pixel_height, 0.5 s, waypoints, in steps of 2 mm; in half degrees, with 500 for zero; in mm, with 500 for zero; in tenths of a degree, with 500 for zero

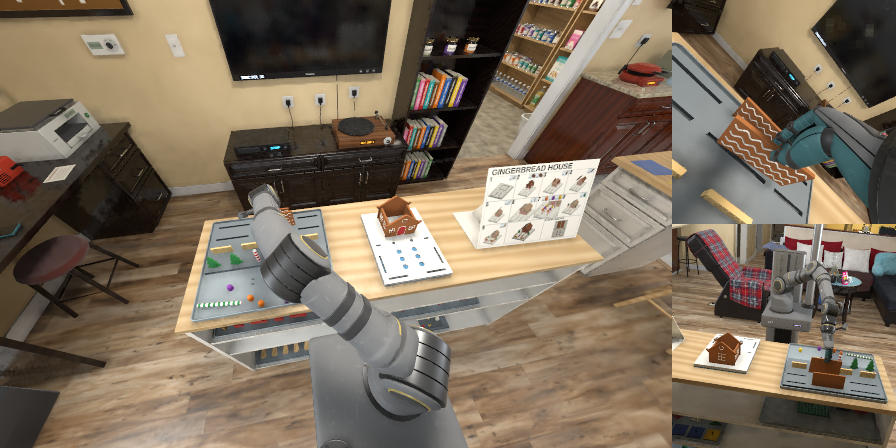R -227 599 556, -1 100 4, -18 -4 98, 1, tips 12 32 105, 20 45 106, 5 47 105. Base. Camera 1554, 0 76 65, 100 0 0

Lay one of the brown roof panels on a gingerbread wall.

R304204498478463491499t503515494i498491496m500494497 B500500500
